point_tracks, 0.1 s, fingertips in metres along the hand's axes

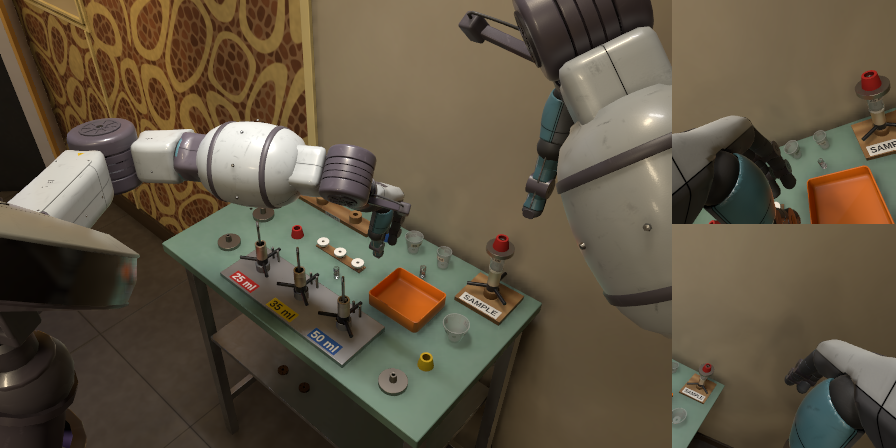R 269 -53 668, 2 77 63, 75 -43 50, 119, tips 21 -13 152, 30 130 154, 6 130 155. L 91 35 1149, 2 78 62, -42 57 -70, 23, tips 22 -36 153, 34 -79 155, 9 -80 154. Base. Camera 934, -2 -77 -63
0: (597.8, 78.9, 0.592)
1: (534.6, 201.5, 0.634)
2: (602.2, 154.1, 0.703)
3 thumb: (0.021, -0.013, 0.152)
4 index: (0.030, 0.130, 0.154)
5 middle: (0.006, 0.130, 0.155)
10: (383.5, 191.2, 1.074)
11: (377.5, 247.6, 1.134)
12: (385.5, 234.6, 1.164)
13 thumb: (0.022, -0.036, 0.153)
14 index: (0.034, -0.079, 0.155)
15 middle: (0.009, -0.080, 0.154)
base: (0.000, 0.000, 0.000)

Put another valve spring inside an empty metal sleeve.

0: (598.3, 79.0, 0.593)
1: (535.0, 201.6, 0.634)
2: (602.5, 154.2, 0.703)
10: (399.3, 192.4, 1.109)
11: (394.2, 247.0, 1.169)
12: (398.4, 233.6, 1.201)
